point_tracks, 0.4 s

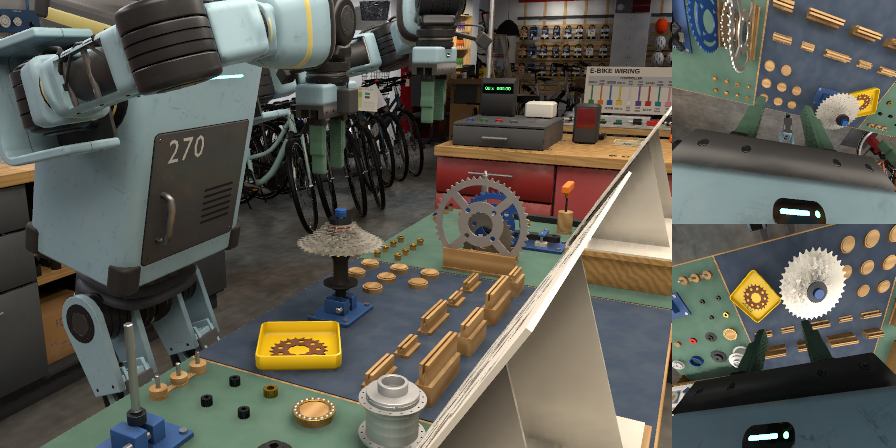R -12 -95 1011, 2 96 27, 46 -25 85, 48. L 178 -201 1206, 0 97 26, -46 23 -86, 50. Camera 451, 0 -97 -26
0: (326.0, 82.3, 0.978)
1: (317.0, 165.5, 0.982)
2: (337.5, 158.1, 1.040)
10: (434.5, 46.5, 1.176)
11: (425.3, 115.6, 1.176)
12: (437.9, 112.4, 1.237)

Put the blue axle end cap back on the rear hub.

0: (315.1, 66.8, 0.904)
1: (304.5, 157.0, 0.905)
2: (328.8, 149.5, 0.967)
